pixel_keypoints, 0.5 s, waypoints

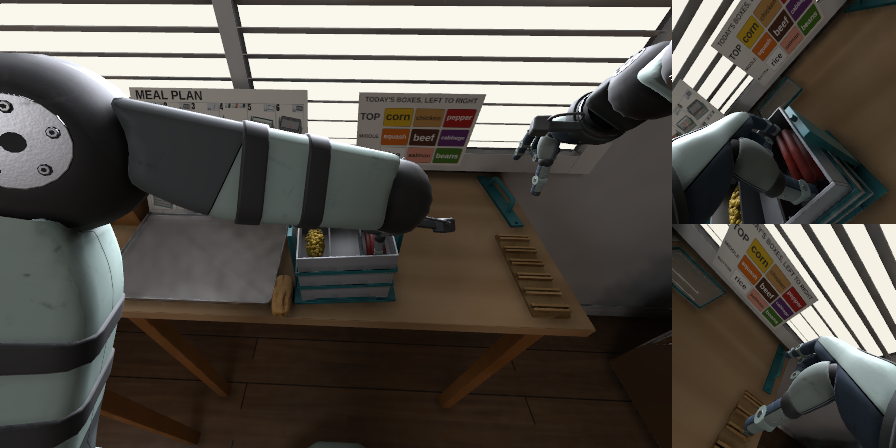R 321 -90 472, 1 69 72, 15 -72 68, 60, tips 13 -10 103, 13 88 104, 5 37 63, -8 34 56. L 71 26 515, 5 70 71, 5 71 -70, 49, tips 12 1 105, 13 -82 105, 5 -38 52, -8 -36 47. Base. Head 3 46. Camera 513, 0 -70 -72

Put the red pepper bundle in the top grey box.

R693334467668453504652416471t499515501i499489501m500500500r500500500 L541439494541541491535495499t500501500i500498500m500500500r500500500 B500500500
